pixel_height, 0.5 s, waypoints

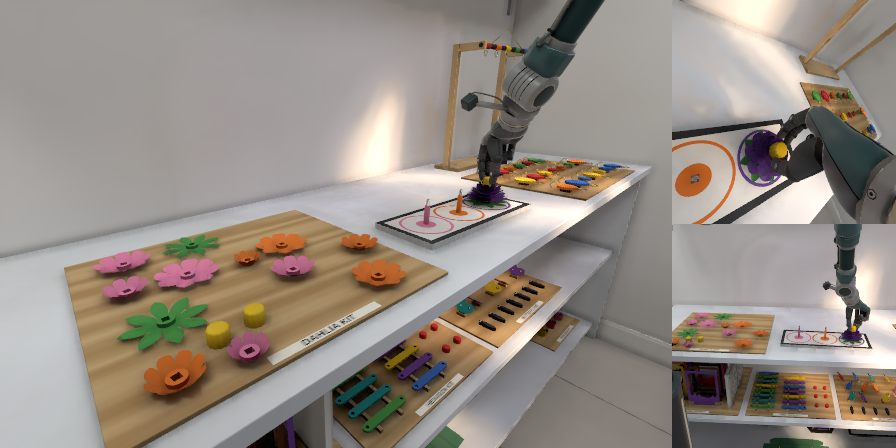R 355 183 799, 1 100 0, 9 0 100, 29, tips 15 25 124, 24 70 125, 7 68 126, -10 40 66, -21 39 60. Base. Camera 261, -1 35 94, 100 2 0

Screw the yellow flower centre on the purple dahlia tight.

R488176078500500500478t501508499i499492499m499494499r500500499l500500499 B500500500
